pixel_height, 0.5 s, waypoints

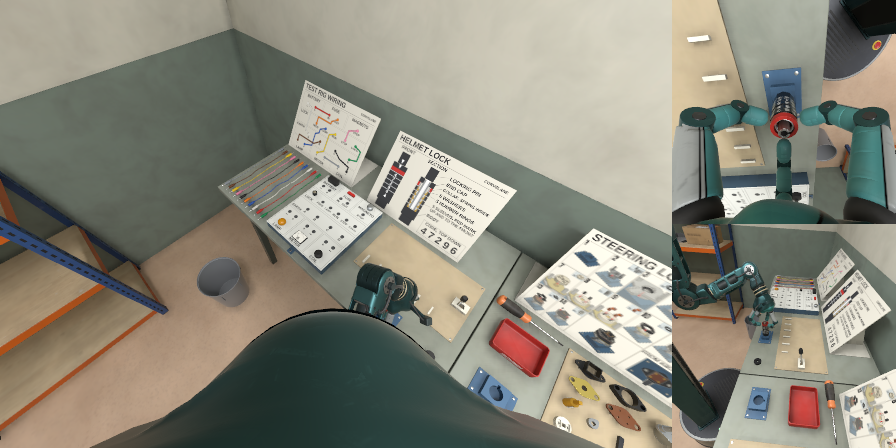R 155 748 221, 0 100 0, -98 0 -19, 40, tips 0 -29 136, 25 14 137, -25 14 136. Base. Camera 833, 0 82 57, 100 0 0

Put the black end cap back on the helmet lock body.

R403315113500500500499t500500500i500500500m500500500 B500500500
